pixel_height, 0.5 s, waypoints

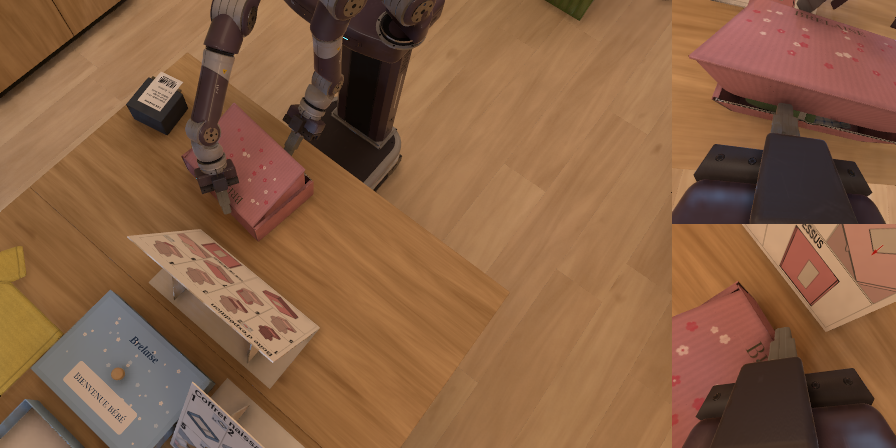R -238 1267 541, 14 86 -50, -92 -7 -38, 0. L -83 1254 698, -46 71 -54, -76 0 65, 0. Base. Camera 1355, 3 93 37, 100 -4 0

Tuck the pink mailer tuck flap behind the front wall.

R225206086501500500501 L287152096 B500500500
